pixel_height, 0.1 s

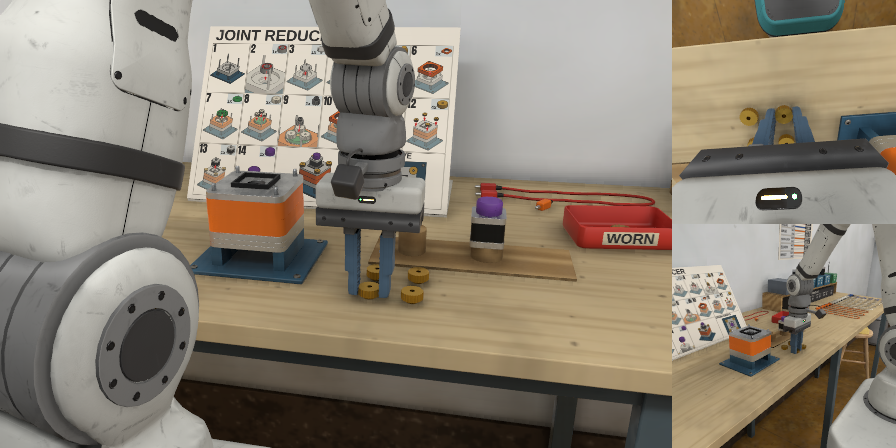R 35 317 652, -1 100 -1, -97 0 22, 23. Base. Camera 334, 0 35 94, 100 1 0

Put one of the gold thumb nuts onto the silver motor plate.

R369279021500500500495
